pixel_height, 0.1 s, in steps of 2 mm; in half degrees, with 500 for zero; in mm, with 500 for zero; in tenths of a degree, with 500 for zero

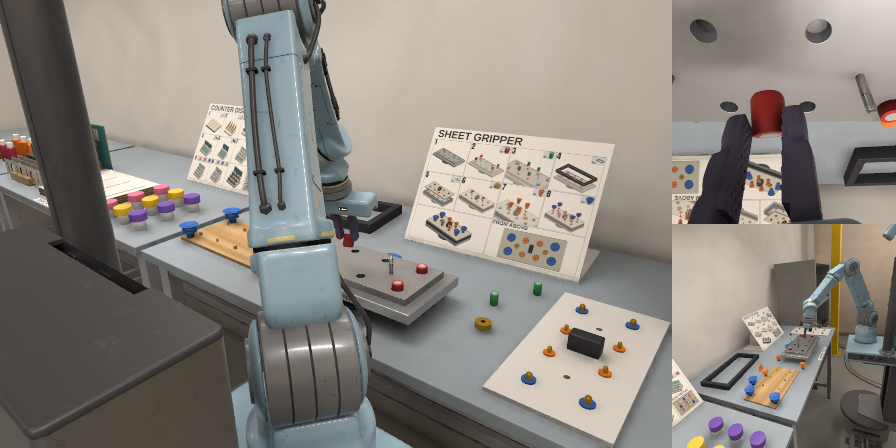R -3 379 919, 13 98 17, -88 4 47, 21. Base. Camera 1370, -1 37 93, 100 4 0

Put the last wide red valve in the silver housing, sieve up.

R322232491511518493495
